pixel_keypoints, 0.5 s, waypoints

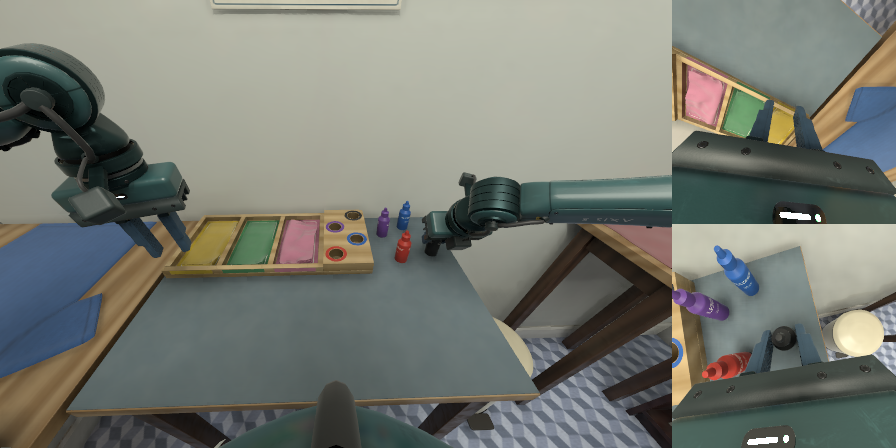R 234 34 531, 0 32 95, 100 0 0, 32. L -254 32 342, 0 73 68, -95 21 -22, 29. Base. Head 0 37. Camera 396, 0 -80 -60

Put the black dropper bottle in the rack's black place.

R625491489588516491607516491 L282427500
